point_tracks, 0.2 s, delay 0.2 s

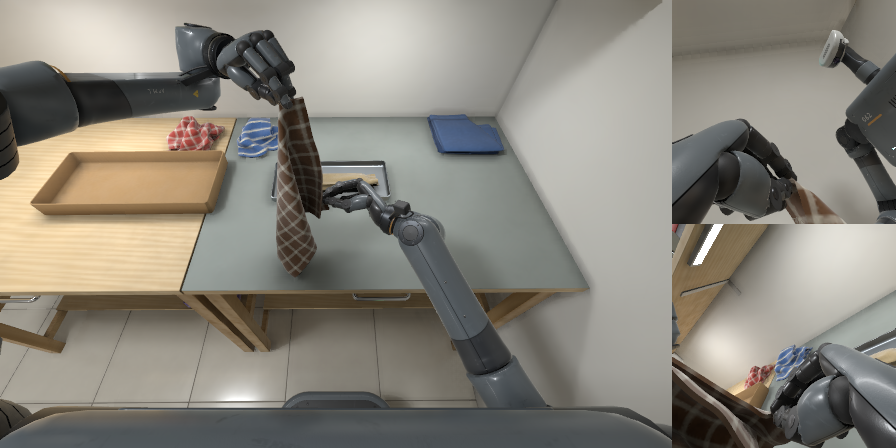R -19 -55 638, -98 11 16, 1 -82 57, 0, tips 17 46 121, 24 51 122, 6 54 123, -14 43 57. L -77 -180 421, 67 73 10, -40 25 88, 0, tips 17 -51 120, 25 -60 126, 6 -40 118, -14 -43 57. Base. Head 0 54. Camera 629, 0 -58 -81
0: (380.5, 191.9, 0.619)
1: (326.4, 202.0, 0.632)
2: (326.6, 195.1, 0.644)
3: (0.017, 0.046, 0.121)
4: (0.024, 0.051, 0.122)
5: (0.006, 0.054, 0.123)
6: (-0.014, 0.043, 0.057)
10: (225.0, 36.1, 0.409)
11: (281.4, 105.2, 0.430)
12: (284.7, 96.7, 0.412)
13: (0.017, -0.051, 0.120)
14: (0.025, -0.060, 0.126)
15: (0.006, -0.040, 0.118)
16: (-0.014, -0.043, 0.057)
base: (0.000, 0.000, 0.000)
head: (0.000, 0.949)

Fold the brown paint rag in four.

0: (389.6, 187.6, 0.604)
1: (335.0, 200.1, 0.627)
2: (335.2, 193.1, 0.639)
3: (0.022, 0.074, 0.105)
4: (0.023, 0.039, 0.117)
5: (0.006, 0.040, 0.116)
6: (-0.013, 0.043, 0.056)
10: (216.1, 38.6, 0.404)
11: (277.3, 106.6, 0.432)
12: (281.6, 97.8, 0.416)
13: (0.022, -0.074, 0.106)
14: (0.023, -0.036, 0.115)
15: (0.006, -0.037, 0.116)
16: (-0.013, -0.043, 0.057)
